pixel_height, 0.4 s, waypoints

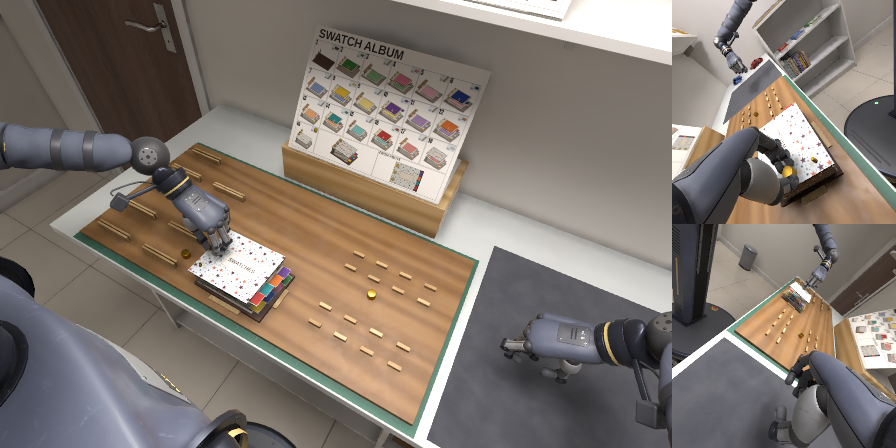R 349 633 234, 0 100 0, -88 0 48, 17, tips 17 24 107, 17 69 107, 6 43 74, -10 40 66, -21 39 60. L -243 658 496, 5 100 -3, -88 6 47, 10, tips 20 -34 125, 24 -59 126, 6 -58 124, -10 -40 61, -21 -40 55. Base. Camera 748, 3 76 65, 100 -3 0

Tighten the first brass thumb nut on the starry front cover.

R528366115500500500501t500499500i500500500m500500499r500500499l500500499 L212246090500509500490t495470486i497514494m499511495r500499496l500499497 B500500500
